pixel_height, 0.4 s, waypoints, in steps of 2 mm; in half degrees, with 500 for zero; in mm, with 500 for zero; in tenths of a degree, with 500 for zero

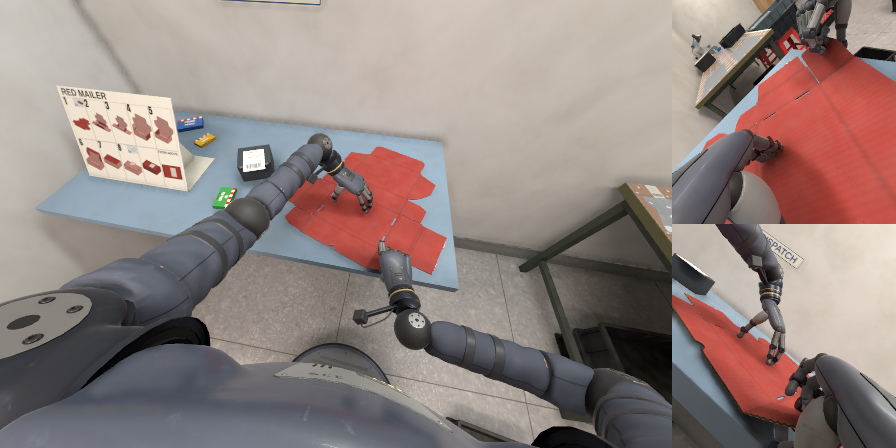R 127 580 284, -3 80 59, -5 -59 80, 17, tips 15 24 107, 17 69 108, 6 43 75, -10 40 66, -22 39 60. L 50 591 498, 3 100 0, -92 3 39, 96, tips 15 11 122, 21 -106 124, 4 -106 126, -13 -107 122, -28 -104 102. Base. Camera 1406, 0 82 58, 100 0 0

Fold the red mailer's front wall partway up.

R374256410490506500499t503501500i500500500m500501499r500500500l501501500 L349205403499499501500t501496501m499500500 B500500500
